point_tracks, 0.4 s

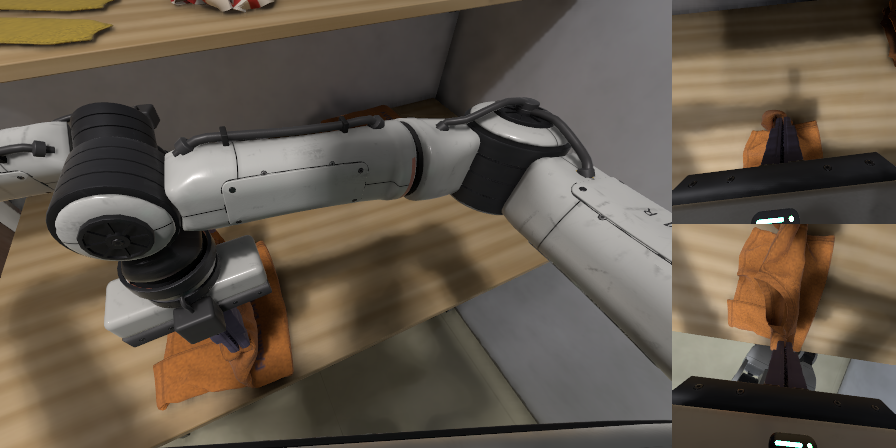R -131 151 379, 1 64 76, 91 -33 26, 2. L -232 4 510, -12 29 95, 90 -36 22, 2. Base. Head -3 52. Camera 1293, 0 -62 -78
0: (202.6, 296.8, 0.287)
1: (227.5, 341.1, 0.376)
2: (244.3, 333.8, 0.382)
10: (177.4, 200.7, 0.396)
11: (210.8, 223.0, 0.512)
12: (198.4, 227.5, 0.507)
base: (0.000, 0.000, 0.000)
head: (-0.052, 0.901)

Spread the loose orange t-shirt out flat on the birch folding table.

0: (238.3, 276.5, 0.296)
1: (255.3, 323.2, 0.386)
2: (269.7, 316.9, 0.391)
10: (206.7, 191.3, 0.410)
11: (230.5, 213.4, 0.526)
12: (219.8, 217.5, 0.522)
